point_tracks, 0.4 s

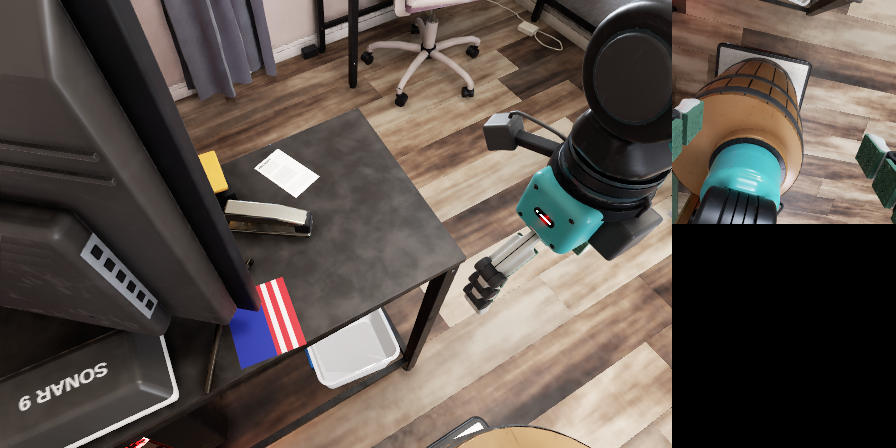R 192 50 449, 3 54 84, 87 -43 24, 116. Camera 717, -3 -54 -84
0: (576.5, 204.8, 0.348)
1: (471.5, 304.7, 0.432)
2: (575.2, 243.3, 0.466)

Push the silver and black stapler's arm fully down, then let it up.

0: (550.0, 196.4, 0.357)
1: (468.4, 286.5, 0.447)
2: (541.1, 244.5, 0.470)
